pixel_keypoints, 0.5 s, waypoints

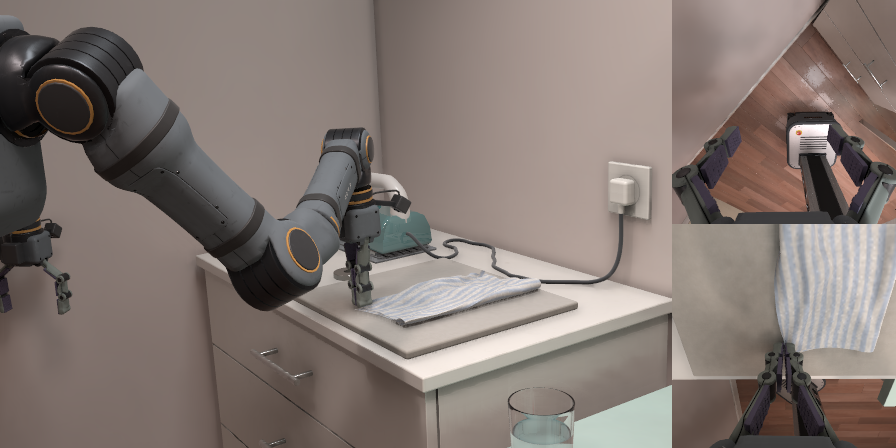R 40 110 1371, 10 96 25, 48 18 -86, 1. L -536 157 1563, 6 97 23, 97 0 -26, 106. Camera 1312, -7 -97 -23

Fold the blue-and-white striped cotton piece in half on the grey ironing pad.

R516493502517597508530607495 L191533500232631500170628500
